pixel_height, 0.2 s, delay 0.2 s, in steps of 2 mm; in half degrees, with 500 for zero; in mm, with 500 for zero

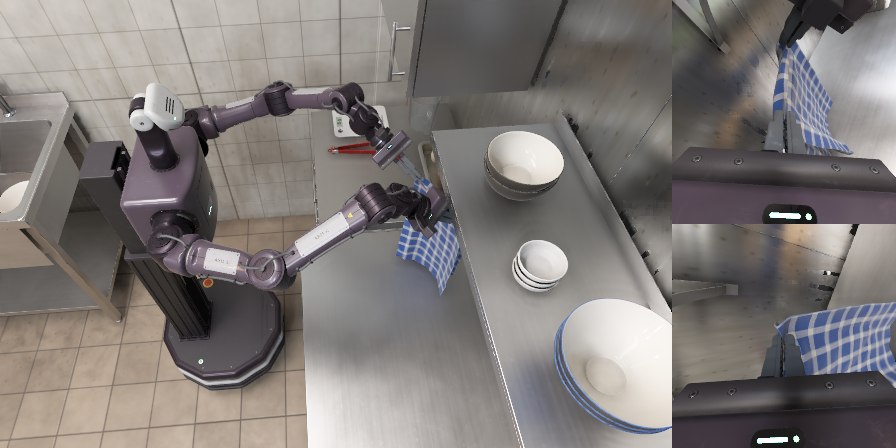R 297 969 718, 82 55 15, -48 81 -33, 3. L 205 967 866, 68 47 -56, -73 53 -44, 2. Camera 2172, -1 81 59, 100 2 0

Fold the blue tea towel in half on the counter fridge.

R456217601500500500502 L414174602500500500498
